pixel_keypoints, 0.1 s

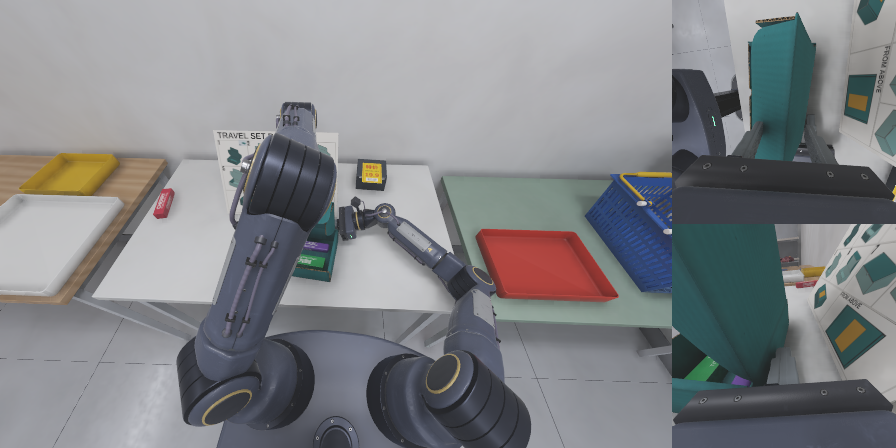R -54 12 814, -96 17 21, -1 -80 59, 0. L -93 -61 666, -4 78 62, 17 -61 78, 59. Base. Camera 711, 0 -59 -80

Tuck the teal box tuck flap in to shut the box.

R517495500 L462416485468462488462484502
